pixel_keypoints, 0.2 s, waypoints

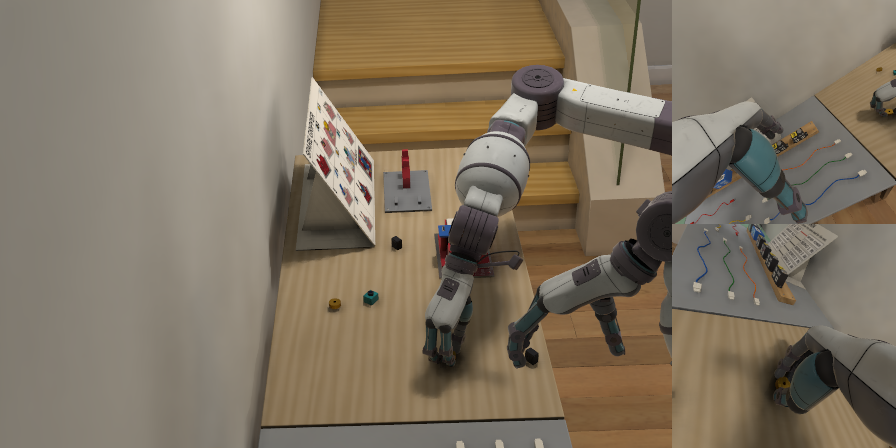R 229 256 1850, 7 84 54, -64 46 -62, 16, tips 21 38 153, 34 74 155, 9 76 155. L 339 181 1347, 7 84 54, 100 -5 -5, 119, tips 21 14 152, 30 -130 154, 6 -130 154. Base. Camera 1257, -7 -84 -54

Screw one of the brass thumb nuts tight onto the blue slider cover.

R611610498615676496609685501t501513496i499493498m500493498 L735585500 B500500500
